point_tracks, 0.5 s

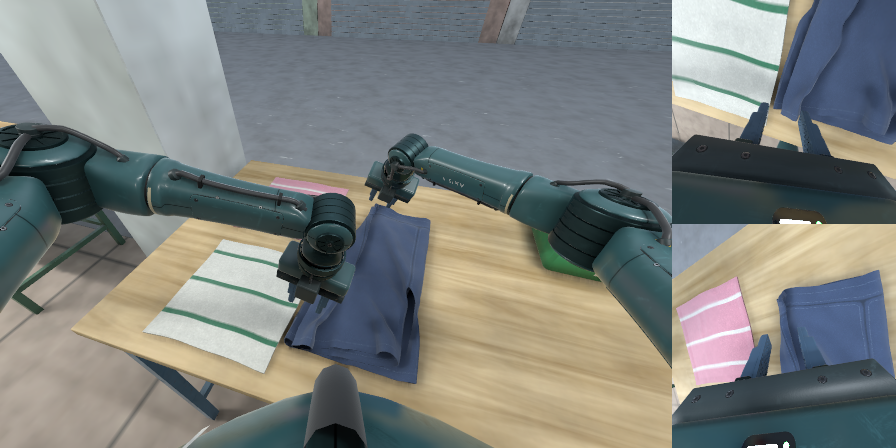R 120 -65 709, -9 33 94, 92 40 -5, 38. L -53 139 487, -23 67 71, 93 37 -5, 43. Base. Head 0 42. Camera 1344, 0 -74 -67
0: (393.7, 176.2, 0.596)
1: (370.0, 194.1, 0.711)
2: (390.3, 202.8, 0.708)
10: (317.8, 261.8, 0.403)
11: (321.7, 305.8, 0.486)
12: (290.0, 292.5, 0.489)
base: (0.000, 0.000, 0.000)
head: (-0.001, 0.734)

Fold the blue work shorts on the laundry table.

0: (380.8, 188.3, 0.634)
1: (358.6, 203.8, 0.746)
2: (378.1, 211.1, 0.746)
10: (336.2, 288.8, 0.421)
11: (331.0, 324.7, 0.507)
12: (299.7, 309.8, 0.505)
